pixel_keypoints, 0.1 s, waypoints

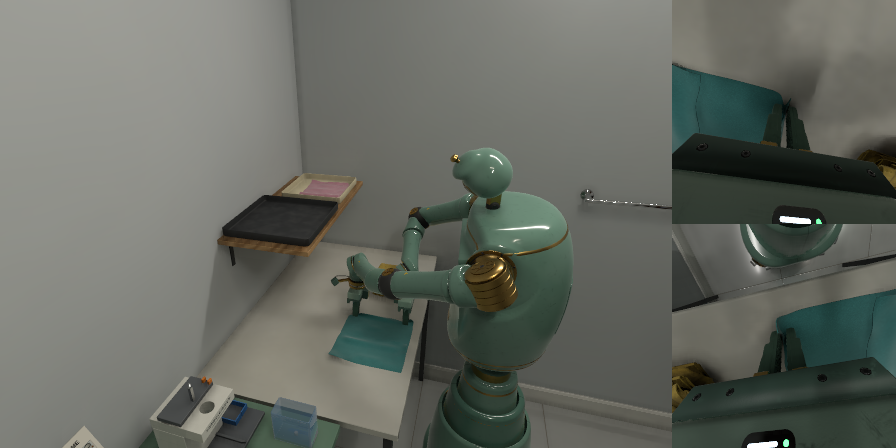R 258 356 1543, 3 91 41, -30 40 -87, 9. L 77 336 1597, -2 90 42, 29 -40 87, 8. Base. Camera 1010, -3 -90 -43

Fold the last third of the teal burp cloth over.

R570603500569641496568646502 L520592499519629496518633502 B500500500
